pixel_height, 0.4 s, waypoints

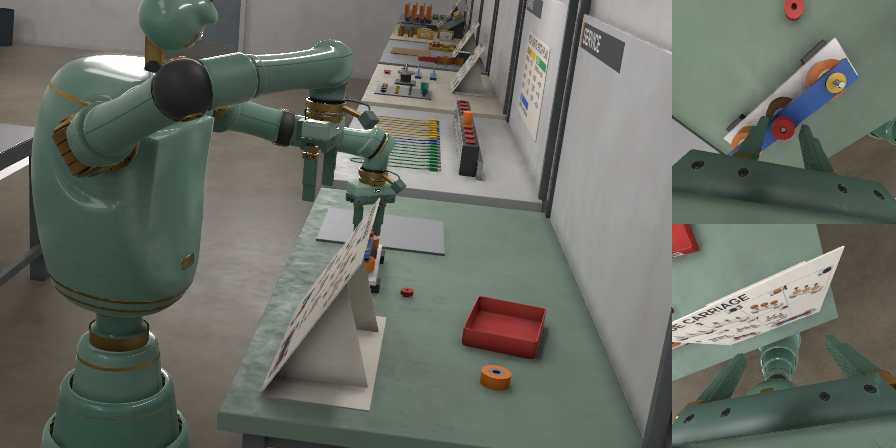R 7 419 1571, 0 100 0, -26 0 -97, 110. L 134 662 2107, 0 100 0, -87 0 -50, 44. Base. Camera 769, 3 30 96, 100 -9 0

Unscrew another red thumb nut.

R318185350 L367230107500400500475 B500500500
